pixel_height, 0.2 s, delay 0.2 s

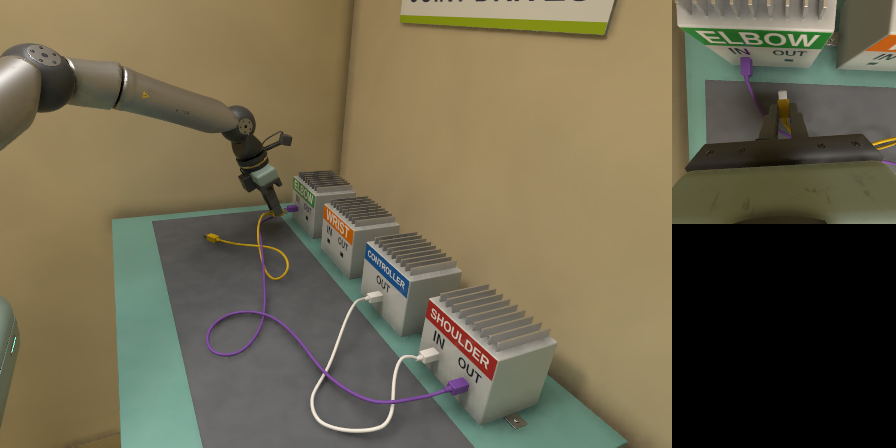R -114 412 994, 35 91 20, 53 -2 -85, 15. Camera 484, 3 41 91, 100 -8 0

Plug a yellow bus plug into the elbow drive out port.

R283214053499514499493
